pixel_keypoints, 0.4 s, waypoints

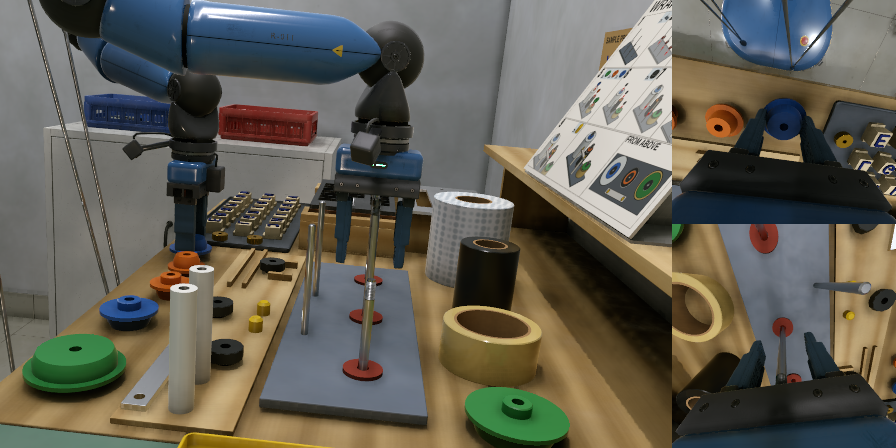R 40 34 745, -8 97 23, -99 -9 5, 56. L -224 22 979, -8 97 24, 7 -23 97, 48. Base. Camera 303, 8 -97 -24

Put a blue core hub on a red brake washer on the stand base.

R546269462568435462502426465 L370338478372451475361462483 B500500500
